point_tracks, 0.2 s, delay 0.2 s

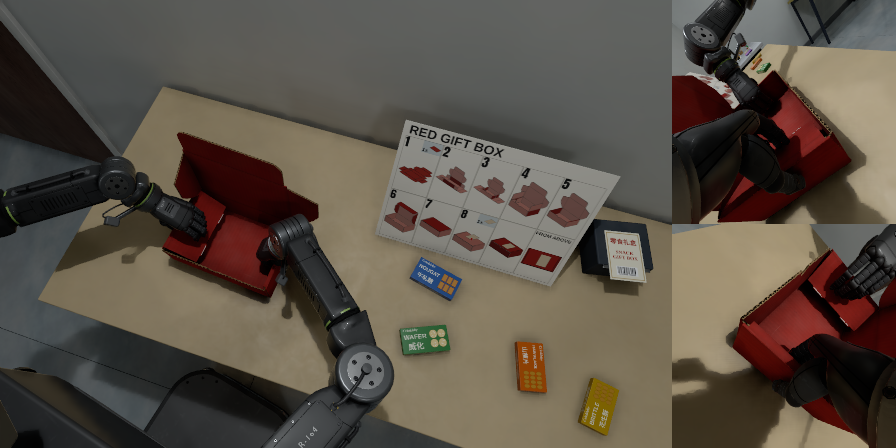R -125 97 1050, 29 47 84, -89 -18 41, 5, tips 13 33 102, 18 50 105, 2 51 105, -11 50 101, -23 49 91. L -340 20 1044, 3 41 91, -94 -30 17, 44, tips 12 -9 105, 17 -64 105, 3 -68 105, -10 -64 102, -23 -65 92. Base. Camera 1027, 0 -39 -92
0: (258.2, 242.6, 0.950)
1: (285.3, 266.3, 1.045)
2: (276.0, 263.8, 1.055)
3: (0.013, 0.033, 0.102)
4: (0.018, 0.050, 0.105)
5: (0.002, 0.051, 0.105)
6: (-0.011, 0.050, 0.101)
7: (-0.023, 0.049, 0.091)
10: (166.6, 209.1, 0.934)
11: (173.7, 227.5, 1.049)
12: (198.6, 236.2, 1.038)
13: (0.012, -0.009, 0.105)
14: (0.017, -0.064, 0.105)
15: (0.003, -0.068, 0.105)
16: (-0.010, -0.064, 0.102)
17: (-0.023, -0.065, 0.092)
base: (0.000, 0.000, 0.000)

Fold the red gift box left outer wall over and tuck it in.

0: (257.9, 243.2, 0.957)
1: (284.8, 266.7, 1.052)
2: (277.5, 264.8, 1.061)
3: (0.017, 0.061, 0.085)
4: (0.018, 0.038, 0.101)
5: (0.003, 0.041, 0.101)
6: (-0.010, 0.048, 0.100)
10: (170.8, 211.7, 0.942)
11: (175.6, 228.9, 1.057)
12: (200.6, 238.3, 1.048)
13: (0.013, -0.011, 0.105)
14: (0.017, -0.065, 0.105)
15: (0.003, -0.070, 0.105)
